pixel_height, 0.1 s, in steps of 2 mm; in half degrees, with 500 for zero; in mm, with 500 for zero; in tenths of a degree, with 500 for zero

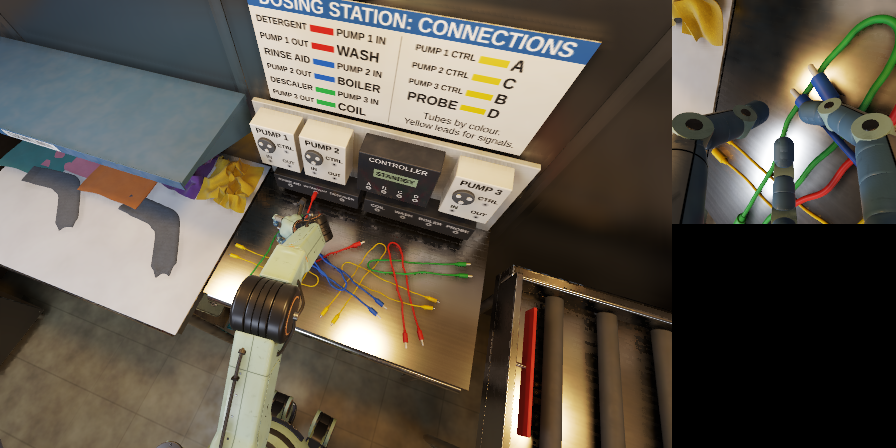R -208 955 509, -55 73 40, 59 68 -43, 28, tips 0 -22 147, 19 11 147, -19 11 146. Base. Camera 1909, -2 88 48, 100 2 0

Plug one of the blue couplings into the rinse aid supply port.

R281229472501500501501i501500499m500500500 B500500500
